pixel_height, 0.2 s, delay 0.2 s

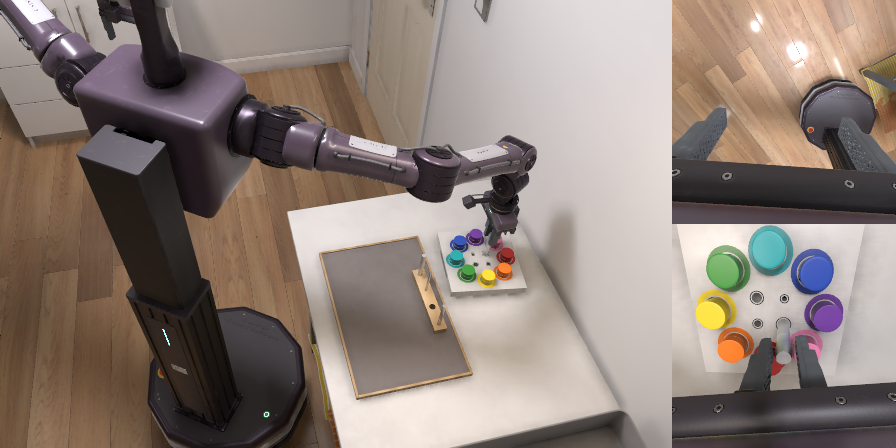R 420 1204 960, 0 100 0, -20 0 98, 22. L -554 959 1446, 0 100 0, 92 0 -38, 110. Base. Camera 1302, 1 77 64, 100 -2 0

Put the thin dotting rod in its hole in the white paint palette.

R492227143500500500506 L129039343500500500500 B500500500
